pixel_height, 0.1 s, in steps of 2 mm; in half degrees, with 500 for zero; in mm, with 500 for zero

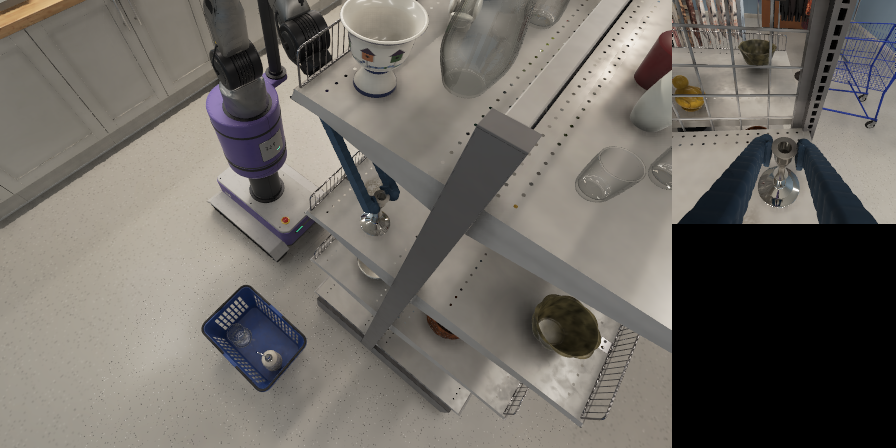R 130 740 470, 46 67 -58, -79 0 -62, 39. Camera 1849, 2 88 47, 100 -2 0

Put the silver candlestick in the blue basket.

R379196556500500500461
